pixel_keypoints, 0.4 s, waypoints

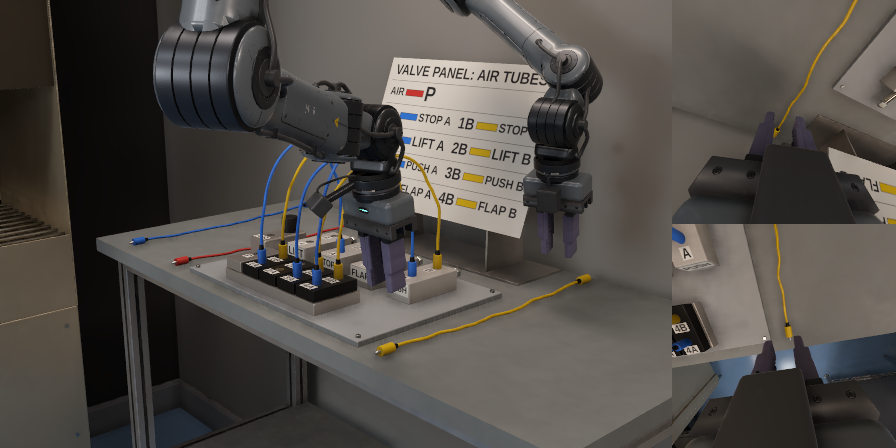R 69 75 1148, 12 93 34, 64 18 -74, 28. L 357 35 1335, 13 90 41, -81 -14 56, 28. Base. Camera 472, -1 -97 -25

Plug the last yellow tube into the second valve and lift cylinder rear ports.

R570482532548601511571614511 L713469510716536532742544531 B500500500
